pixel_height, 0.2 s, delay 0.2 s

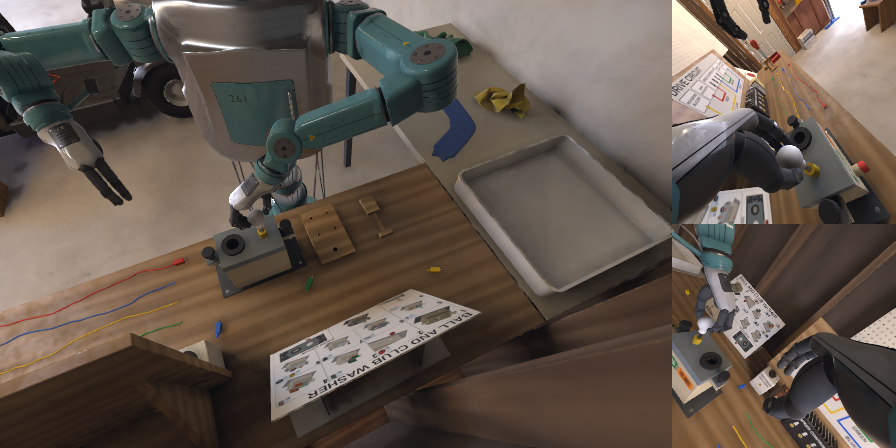R -425 490 372, 13 98 -16, 61 -21 -77, 46, tips 15 16 124, 24 77 125, 7 78 126. L -187 620 392, 1 100 0, 84 -1 54, 33, tips 16 -23 124, 24 -71 125, 6 -72 125. Base. Camera 863, 0 86 51, 100 0 0

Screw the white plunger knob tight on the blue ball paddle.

R117188373500500500501t500500500i500500499m500500499 L255216242500565501485t498486497i499508498m500507498 B500500500
